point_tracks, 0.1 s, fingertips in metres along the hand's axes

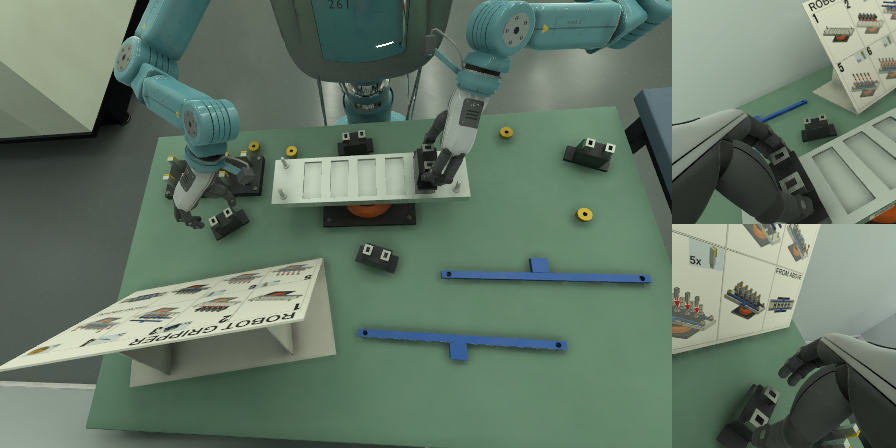R -253 -25 692, 13 36 92, -84 53 -9, 63, tips 15 8 125, 21 86 125, 4 86 125. L 169 -115 608, -25 35 90, 1 -93 36, 48, tips 15 -15 125, 21 -77 125, 4 -78 125. Base. Camera 678, -13 -36 -92
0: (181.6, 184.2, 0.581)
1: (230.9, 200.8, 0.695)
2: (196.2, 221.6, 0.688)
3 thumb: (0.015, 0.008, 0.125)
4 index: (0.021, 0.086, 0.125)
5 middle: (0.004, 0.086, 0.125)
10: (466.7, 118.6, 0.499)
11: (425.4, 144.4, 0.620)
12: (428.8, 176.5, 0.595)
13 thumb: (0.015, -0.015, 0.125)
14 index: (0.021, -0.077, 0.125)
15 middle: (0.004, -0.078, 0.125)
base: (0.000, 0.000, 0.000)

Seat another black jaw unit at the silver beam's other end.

0: (181.6, 184.1, 0.581)
1: (230.9, 200.6, 0.695)
2: (196.1, 221.6, 0.688)
4 index: (0.021, 0.086, 0.126)
10: (465.1, 120.8, 0.505)
11: (424.6, 148.7, 0.623)
12: (427.0, 173.6, 0.604)
13 thumb: (0.017, -0.042, 0.118)
14 index: (0.020, -0.060, 0.121)
15 middle: (0.004, -0.068, 0.123)
